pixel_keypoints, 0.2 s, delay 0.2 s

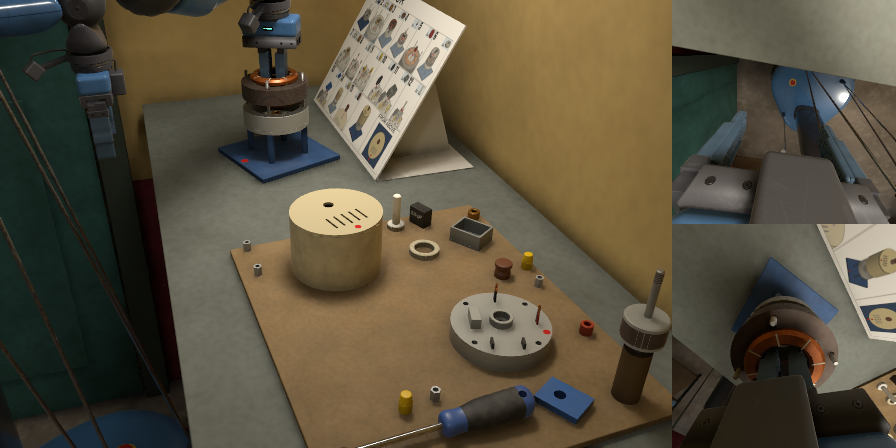R -111 -252 1231, 1 86 51, 99 7 -13, 16. L -389 -144 1150, 1 86 51, 27 49 -83, 94. Base. Camera 1406, -1 -86 -51

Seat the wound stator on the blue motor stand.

R434195501422294502454296500 L257269499270392499270353499 B500500500
